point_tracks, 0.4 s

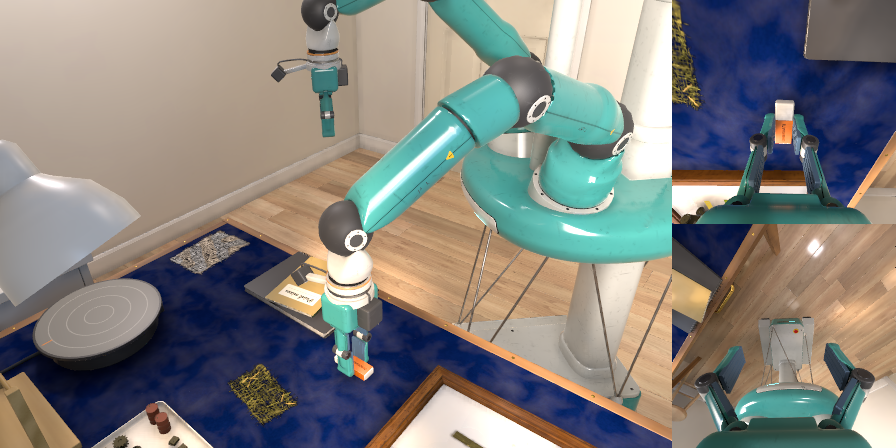R -18 -205 1092, 5 86 51, -6 -50 86, 96. L 26 206 785, 6 86 51, 67 -41 62, 21. Camera 594, -5 -86 -51
0: (323.0, 69.7, 1.031)
1: (327.9, 136.6, 1.042)
2: (325.5, 117.8, 1.142)
10: (348.8, 295.7, 0.725)
11: (360.6, 350.2, 0.798)
12: (343.3, 365.4, 0.773)

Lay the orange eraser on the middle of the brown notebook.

0: (323.1, 69.6, 1.031)
1: (327.9, 136.5, 1.042)
2: (325.6, 117.8, 1.142)
10: (348.6, 292.2, 0.723)
11: (356.1, 351.0, 0.790)
12: (347.6, 358.4, 0.777)
